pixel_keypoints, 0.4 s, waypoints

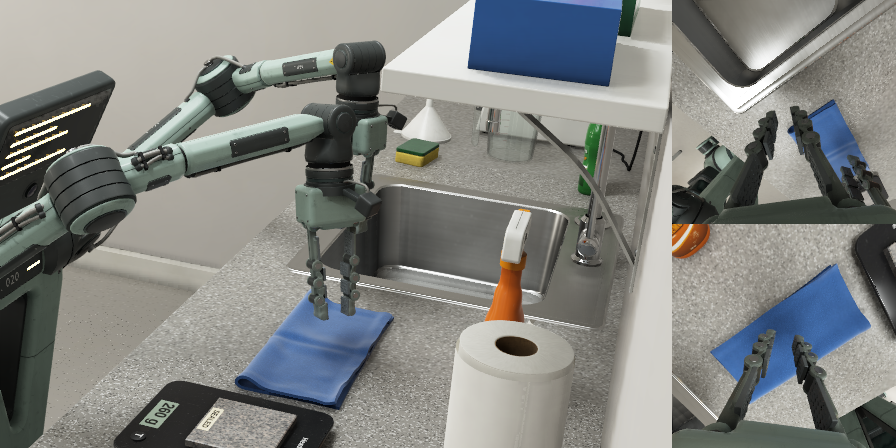R -2 106 1479, 3 98 19, -90 11 -43, 28. L 24 -10 1669, -4 95 31, 77 23 -59, 22. Camera 1623, 7 -93 -36

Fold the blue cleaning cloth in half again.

R490453560514569562495582549 L508325535510441535495429539
